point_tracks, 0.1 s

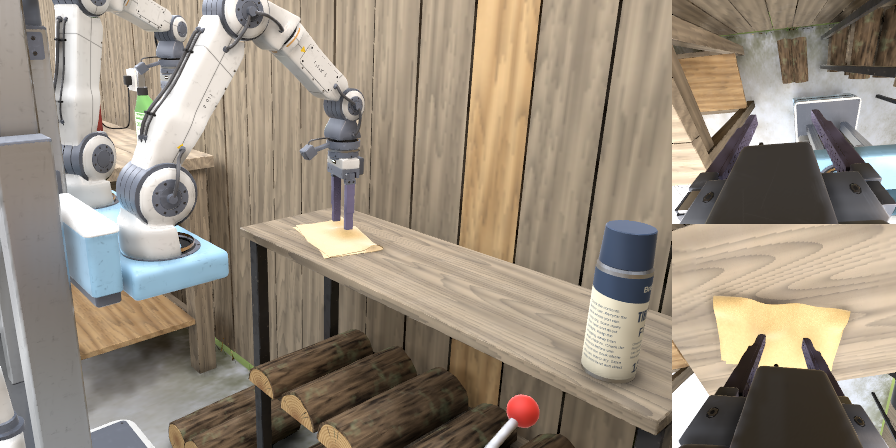R 13 -9 1282, -1 95 30, 39 28 -88, 54. L -412 -250 1558, -1 95 30, 64 24 -73, 80. Camera 421, 1 -95 -30
0: (342.1, 163.3, 1.246)
1: (334.5, 213.9, 1.315)
2: (348.2, 223.5, 1.250)
10: (173.1, 79.3, 1.522)
11: (185.2, 129.1, 1.521)
12: (168.0, 124.4, 1.594)

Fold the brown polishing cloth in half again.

0: (342.2, 175.0, 1.252)
1: (335.0, 224.7, 1.321)
2: (347.8, 234.8, 1.256)
10: (173.1, 79.3, 1.522)
11: (185.2, 129.1, 1.521)
12: (167.9, 124.4, 1.594)
